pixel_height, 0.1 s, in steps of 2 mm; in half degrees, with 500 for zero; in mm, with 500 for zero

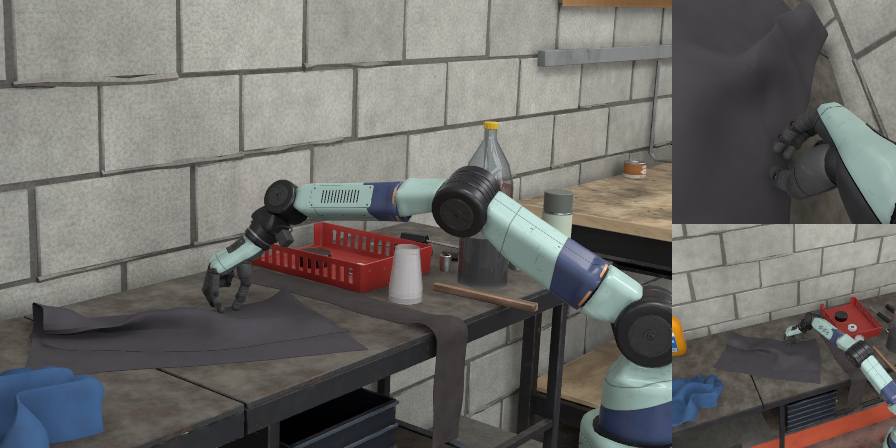R -199 607 1953, -5 99 10, -96 -2 -28, 15, tips 15 32 124, 23 61 126, 6 61 125, -10 40 66, -22 39 60. Camera 1524, 1 22 98, 100 -2 0

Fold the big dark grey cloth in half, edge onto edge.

R211304457511502506503t500500500i501506501m500500500r500500500l501500500
